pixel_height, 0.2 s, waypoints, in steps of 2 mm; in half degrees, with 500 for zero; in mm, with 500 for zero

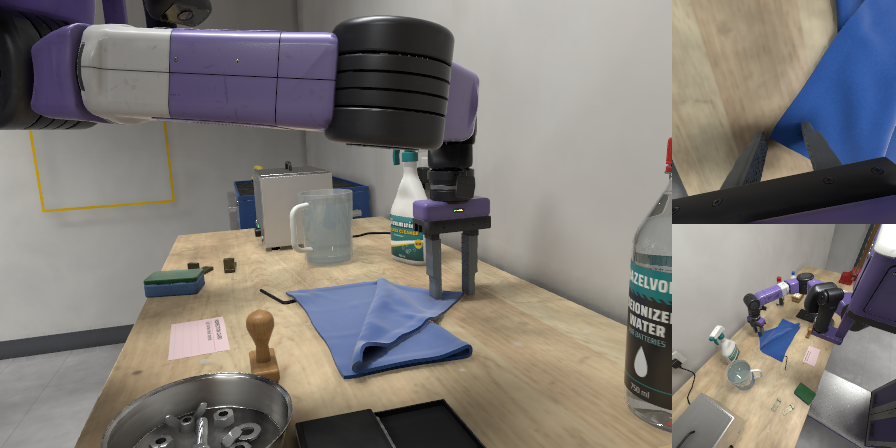R 173 245 730, 0 100 0, -97 0 -25, 46. Camera 1140, -1 18 98, 100 5 0

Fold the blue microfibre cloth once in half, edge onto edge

R451289446
